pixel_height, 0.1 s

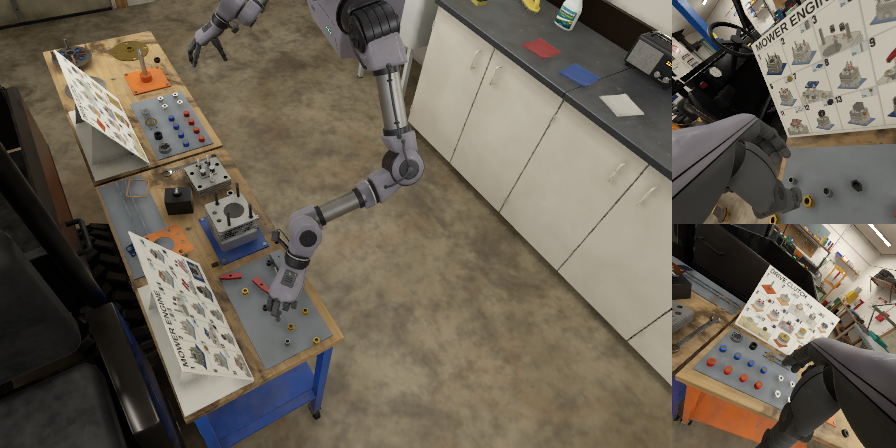R -384 1020 1546, 0 100 0, -93 0 -38, 96, tips 15 -12 123, 26 105 124, 5 106 125, -16 106 122, -40 102 103. L -50 1122 605, 0 100 0, 41 0 91, 40, tips 15 -19 124, 23 -74 125, 5 -75 125, -11 -40 66, -27 -37 59. Base. Camera 1256, 7 78 62, 100 -9 0

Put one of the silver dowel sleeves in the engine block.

L279302127500507500494t500496500i500502500m500502500r500500500l500500500 B500500500
